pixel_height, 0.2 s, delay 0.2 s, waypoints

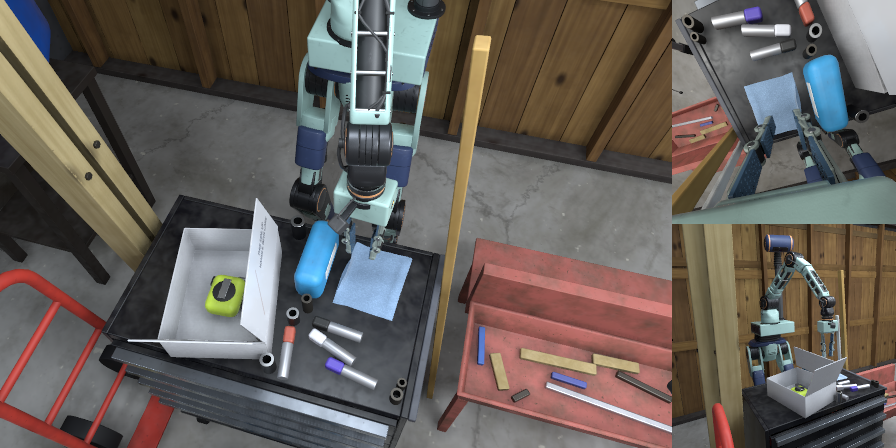R 43 840 525, 0 100 -1, -94 0 34, 34. Camera 984, -1 82 57, 100 1 0

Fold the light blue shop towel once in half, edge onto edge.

R365248173500500500540
